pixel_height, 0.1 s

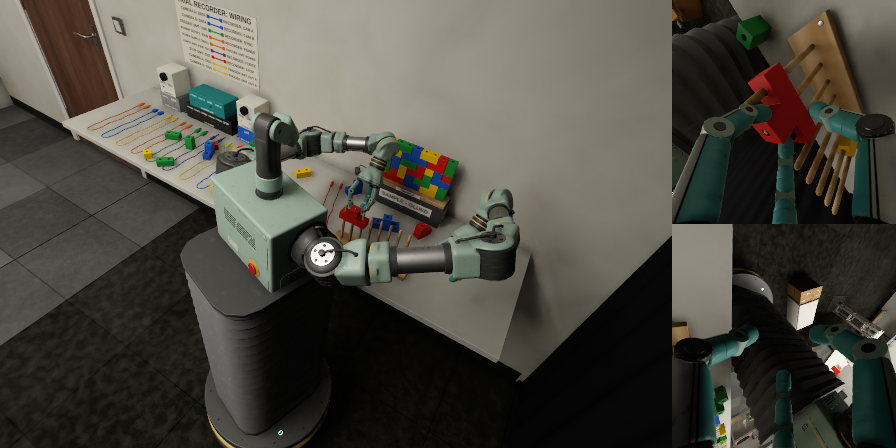R 409 830 710, -44 81 -39, -61 -59 -53, 60, tips 0 -38 147, 33 19 147, -33 19 147. L 172 886 1031, -33 80 -51, 43 60 67, 42, tips 0 38 146, 22 -11 149, -22 -10 149. Base. Camera 1069, 7 69 72, 100 -10 0

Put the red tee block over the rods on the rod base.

R445269239500500500499t500499500i500500500m500500501 L356218122500500500486t500500500i479503492m520504492 B500500500
